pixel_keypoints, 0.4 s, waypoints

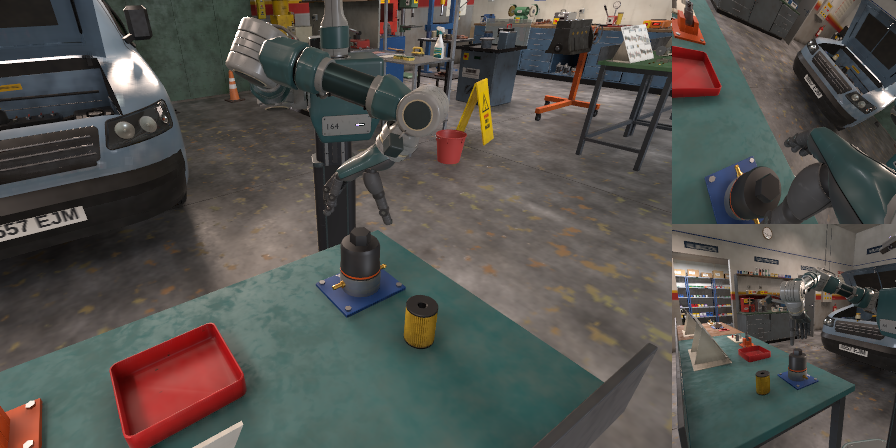R 40 -20 731, 3 87 50, -92 -17 35, 96, tips 15 -12 123, 21 106 124, 4 106 125, -13 107 122, -28 104 102. Base. Camera 531, -3 -87 -50

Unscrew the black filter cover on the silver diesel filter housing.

R523441554545542527504508571t500501500i500499501m500498500r500498500l500499501 B500500500
